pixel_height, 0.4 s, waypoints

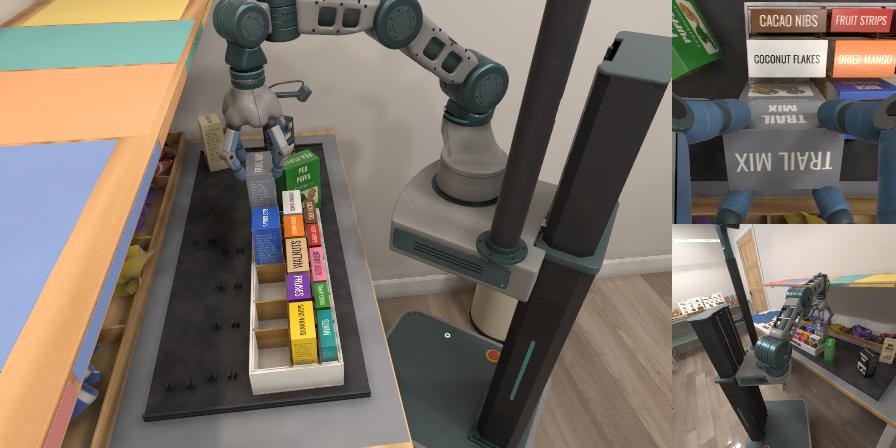R -155 479 807, 0 100 -1, -61 0 -79, 71, tips 0 -45 157, 45 0 157, 0 45 157, -45 0 157. Base. Camera 704, -1 62 79, 100 1 0

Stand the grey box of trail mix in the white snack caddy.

R262174198497501499485t500512497i481500495m500480495r520500494 B500500500
